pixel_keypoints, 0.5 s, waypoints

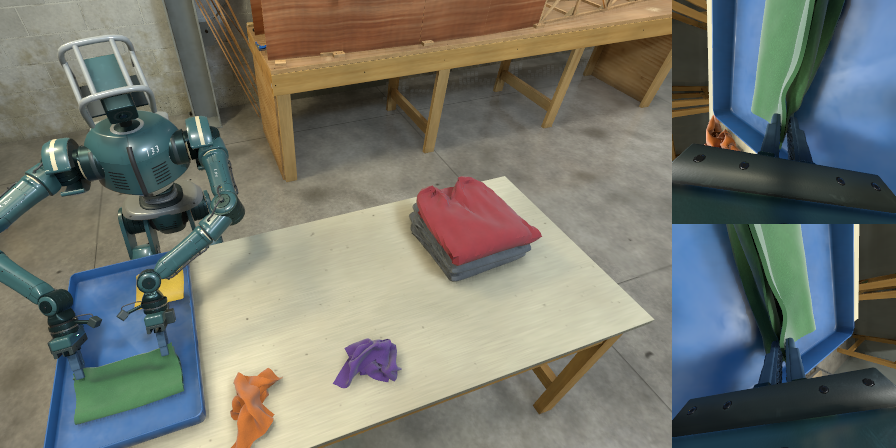R -705 412 1118, 23 96 14, 25 8 -97, 7. L -494 364 1171, 16 98 13, -25 -8 96, 11. Base. Camera 1938, 0 -71 -70

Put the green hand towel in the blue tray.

R236657525250712522248717530 L323624524332679521332683528 B500500500
